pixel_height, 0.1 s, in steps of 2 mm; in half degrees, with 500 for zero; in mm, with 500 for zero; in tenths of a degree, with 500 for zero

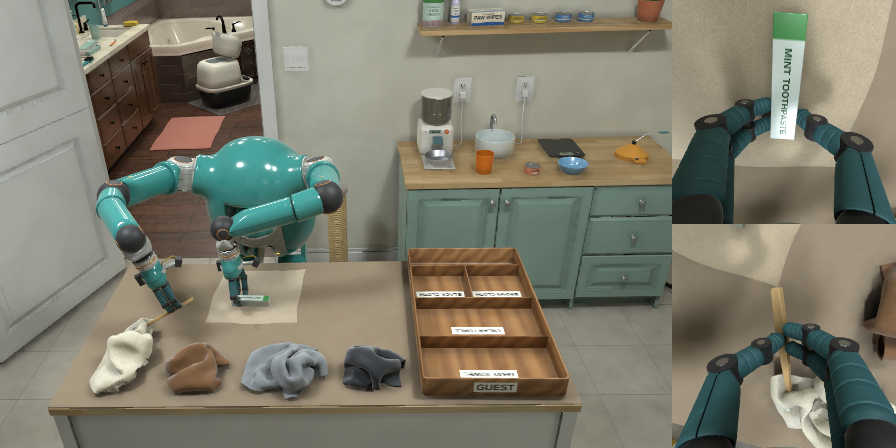R -472 987 1355, 29 95 10, 33 0 -94, 0, tips 0 -8 144, 12 7 145, -12 8 146. L -316 1054 1469, 9 100 0, -4 0 -100, 21, tips 0 19 145, 12 -19 146, -12 -19 146. Base. Camera 1878, -2 48 87, 100 3 0

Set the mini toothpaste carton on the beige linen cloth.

R174304444500501501500t500513493i500495499m500491496 L239297412500500500485t500492497i500507498m500508498
